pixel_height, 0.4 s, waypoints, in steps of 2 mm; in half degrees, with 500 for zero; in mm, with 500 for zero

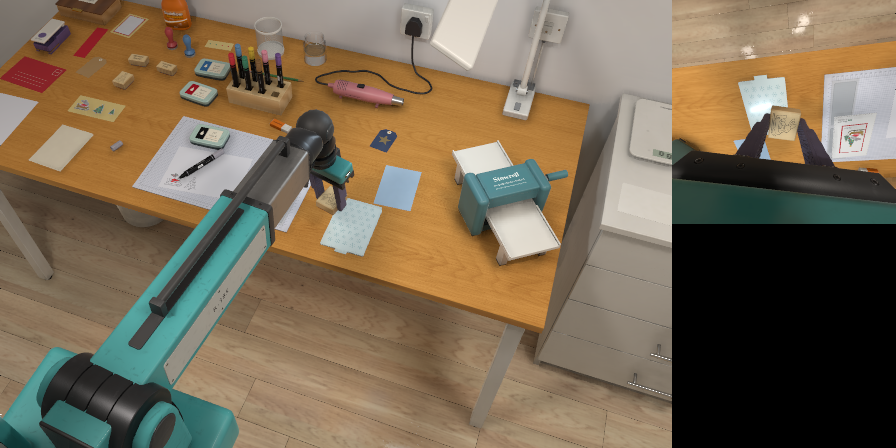R -31 1197 986, 10 99 13, -82 1 57, 50. Camera 2036, -1 80 61, 100 2 0

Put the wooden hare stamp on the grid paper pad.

R271190409500476501490
